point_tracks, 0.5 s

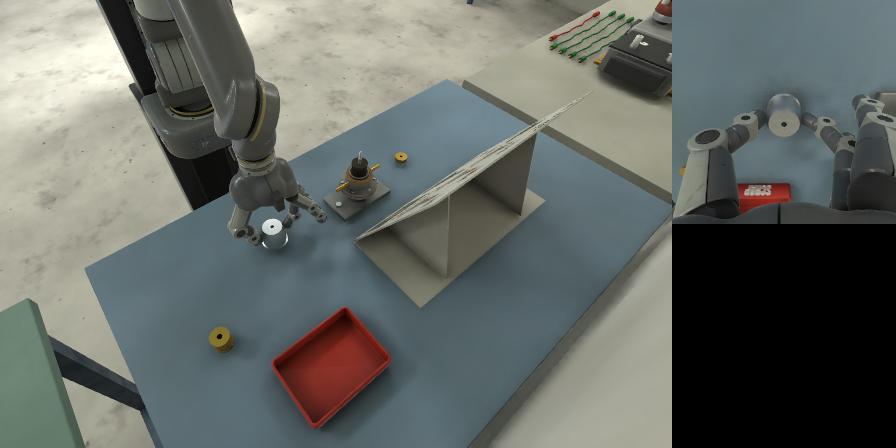R -127 8 722, -1 60 80, 82 -46 35, 46, tips 0 -35 176, 30 97 176, 0 33 178, -30 97 176. Camera 631, 1 -60 -80
0: (262.3, 186.0, 0.626)
1: (256.7, 234.6, 0.710)
2: (285.6, 219.5, 0.733)
3: (0.000, -0.035, 0.176)
4: (0.030, 0.097, 0.176)
5: (0.000, 0.033, 0.178)
6: (-0.030, 0.097, 0.176)

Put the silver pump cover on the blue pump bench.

0: (262.5, 187.5, 0.629)
1: (260.3, 234.0, 0.716)
2: (282.7, 222.2, 0.734)
3: (0.000, -0.027, 0.174)
4: (0.030, 0.098, 0.176)
5: (0.000, 0.022, 0.175)
6: (-0.030, 0.098, 0.176)
